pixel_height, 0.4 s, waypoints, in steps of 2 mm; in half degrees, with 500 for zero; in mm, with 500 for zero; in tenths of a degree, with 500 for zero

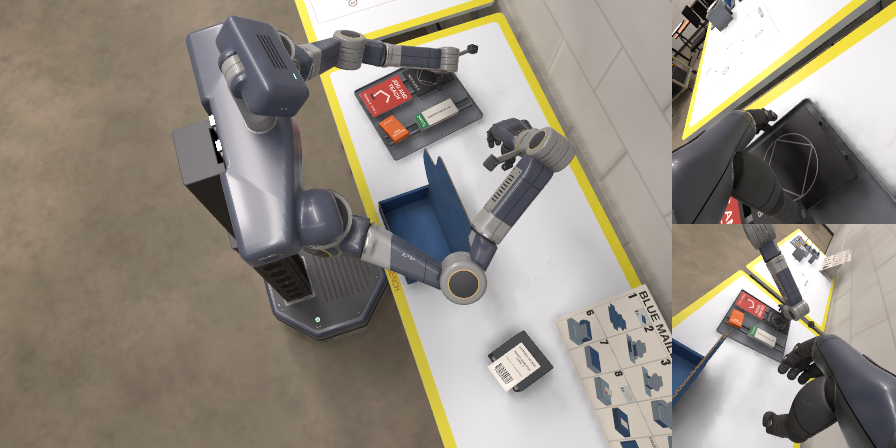R 264 1137 559, 1 100 -2, -29 2 96, 49, tips 15 14 124, 21 77 125, 4 78 125, -12 79 122, -30 92 108. L 161 1523 1055, 1 100 -4, 38 -4 -93, 96, tips 15 14 123, 23 -126 114, 4 -118 123, -14 -125 114, -36 -120 90. Base. Camera 2353, -10 94 33, 99 10 0

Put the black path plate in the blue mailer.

R498153608500500500501t500500500i500500500m500500500l499503499 L432076412500500500500t500500501i500500500m500500500r500500500l500501501 B500500500
